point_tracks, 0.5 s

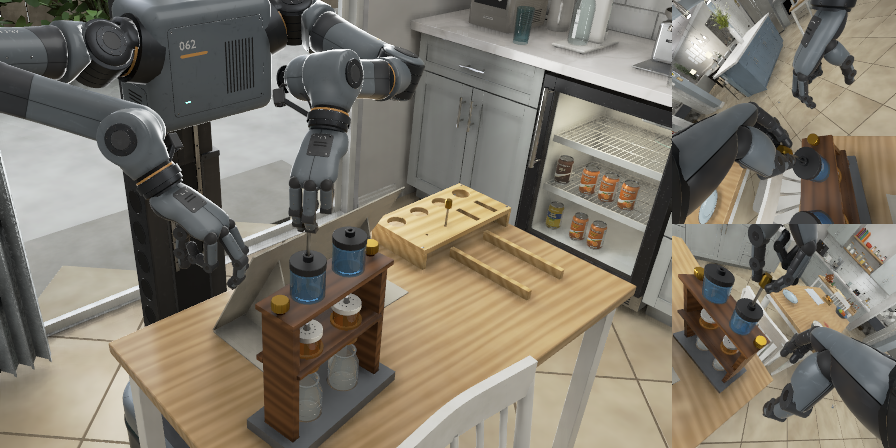R -186 64 993, -3 86 50, 91 23 -33, 73, tips 17 2 123, 28 91 124, 6 92 124, -13 40 66. L -42 -8 1026, -2 86 51, 21 -50 84, 9, tips 17 -35 123, 25 -60 124, 6 -59 124, -14 -43 56. Base. Camera 937, 3 -86 -51
0: (203.9, 194.7, 0.932)
1: (182.6, 258.7, 1.008)
2: (236.3, 274.7, 0.977)
3: (0.017, 0.002, 0.123)
4: (0.028, 0.091, 0.124)
5: (0.006, 0.092, 0.124)
6: (-0.013, 0.040, 0.066)
10: (306.9, 146.0, 0.964)
11: (309.6, 213.5, 1.038)
12: (305.0, 222.8, 1.014)
13: (0.017, -0.035, 0.123)
14: (0.025, -0.060, 0.124)
15: (0.006, -0.059, 0.124)
16: (-0.014, -0.043, 0.056)
base: (0.000, 0.000, 0.000)

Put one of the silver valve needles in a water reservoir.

0: (203.9, 194.6, 0.932)
1: (182.7, 258.7, 1.008)
2: (236.3, 274.6, 0.977)
3: (0.016, 0.002, 0.123)
10: (306.8, 153.4, 0.972)
11: (308.9, 221.3, 1.042)
12: (305.7, 227.8, 1.025)
13: (0.018, -0.049, 0.119)
14: (0.024, -0.053, 0.122)
15: (0.006, -0.052, 0.121)
16: (-0.013, -0.043, 0.056)
